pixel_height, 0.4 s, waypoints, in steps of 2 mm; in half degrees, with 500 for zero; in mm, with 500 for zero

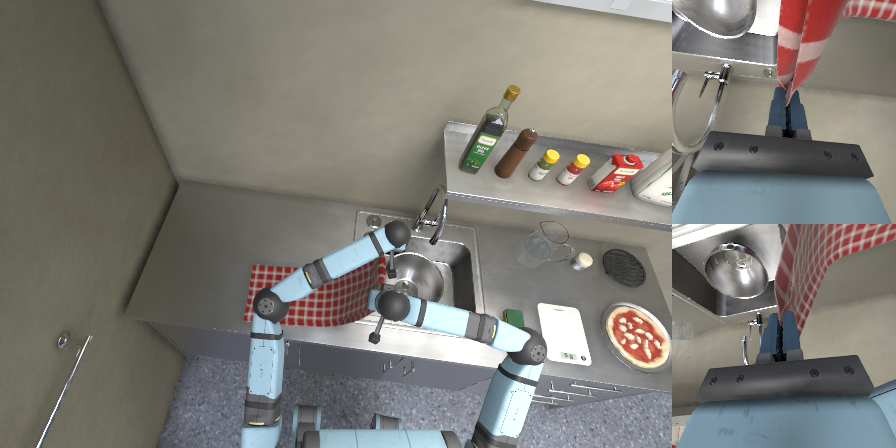R 225 1024 384, 1 90 43, -99 -5 12, 4. L 245 1024 565, -1 95 31, -99 -5 12, 3. Camera 2255, 8 85 53, 100 -9 0

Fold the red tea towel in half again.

R382296624501499500496 L385242624502499500497
